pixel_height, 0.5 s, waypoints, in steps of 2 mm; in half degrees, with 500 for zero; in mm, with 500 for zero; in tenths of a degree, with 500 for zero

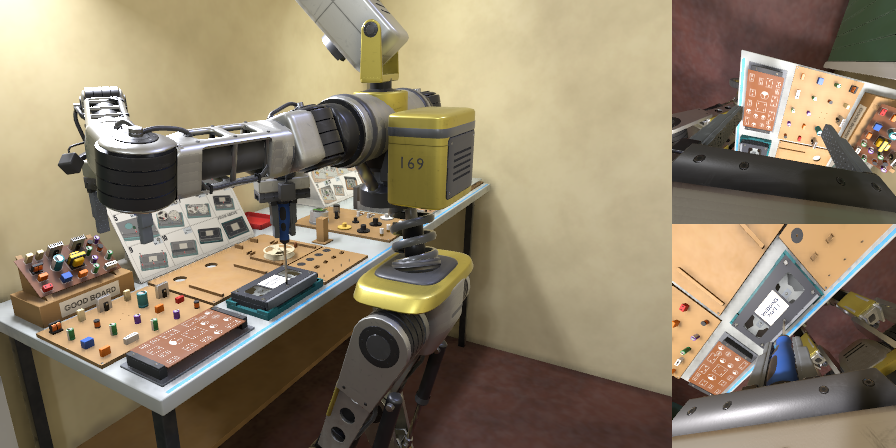R -120 338 1045, 0 100 0, 92 0 40, 25. L -371 261 826, 0 100 0, -84 0 54, 110. Base. Camera 1304, -1 30 95, 100 2 0

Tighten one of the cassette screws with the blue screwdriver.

R284229484500367500490 L123229522
